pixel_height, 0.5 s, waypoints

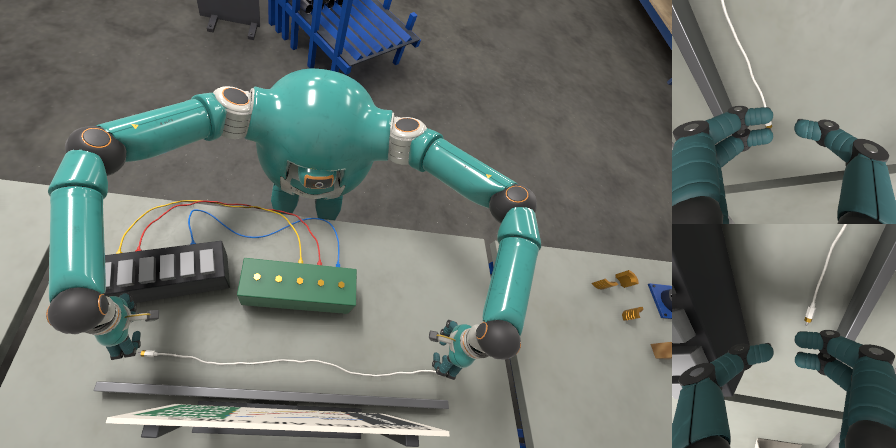R -317 800 112, -4 100 4, 20 4 -98, 20, tips 0 -19 129, 12 18 131, -12 18 131. L 400 803 77, 0 100 1, 28 0 96, 20, tips 0 19 130, 12 -18 131, -12 -18 130. Base. Camera 924, 15 88 45, 99 -17 0

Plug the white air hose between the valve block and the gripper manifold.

R139350079496530496499t500500500i500500500m500501500 L453371079499478500499t500500500i500500500m500500500 B500500500
